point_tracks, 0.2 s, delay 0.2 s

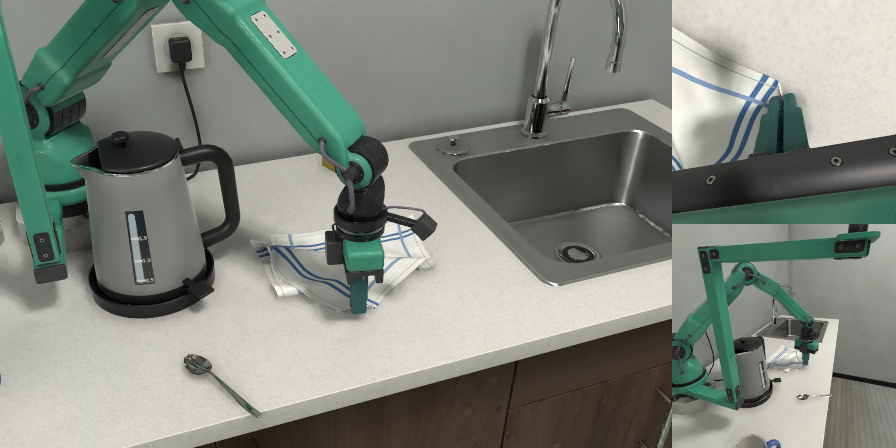R 31 109 1014, 0 84 54, 11 53 -84, 3. Camera 653, 0 -84 -54
0: (359.1, 229.1, 0.949)
1: (356.1, 296.2, 1.023)
2: (358.4, 306.3, 1.004)

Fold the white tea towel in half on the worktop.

0: (370.8, 164.7, 0.948)
1: (368.3, 237.0, 1.021)
2: (368.4, 245.1, 1.004)
